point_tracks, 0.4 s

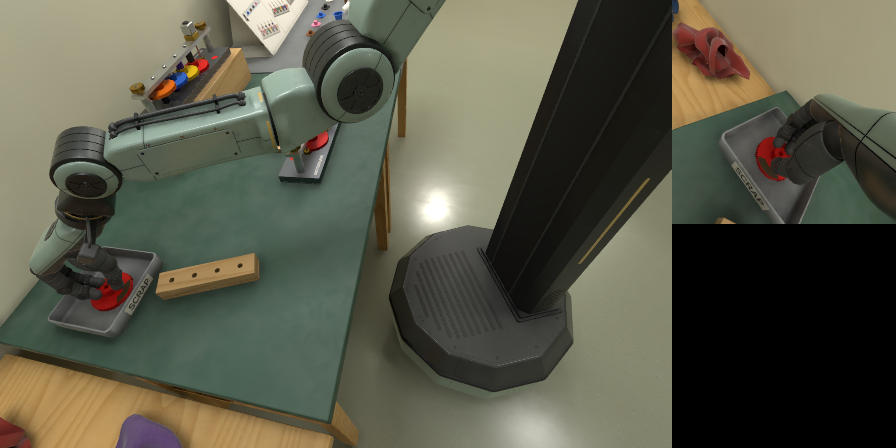R -401 105 581, 10 62 78, -98 19 -3, 15, tips 20 38 149, 31 72 150, 8 72 149, -13 52 68. Base. Camera 1310, -15 -61 -78
0: (50.2, 244.2, 0.488)
1: (112.9, 281.7, 0.582)
2: (92.8, 285.6, 0.581)
3: (0.020, 0.038, 0.149)
4: (0.031, 0.072, 0.150)
5: (0.008, 0.072, 0.149)
6: (-0.013, 0.052, 0.068)
base: (0.000, 0.000, 0.000)

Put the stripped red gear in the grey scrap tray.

0: (50.3, 244.3, 0.488)
1: (115.7, 281.2, 0.582)
2: (90.1, 286.2, 0.581)
3: (0.020, 0.032, 0.149)
4: (0.031, 0.078, 0.151)
5: (0.008, 0.078, 0.150)
6: (-0.013, 0.052, 0.067)
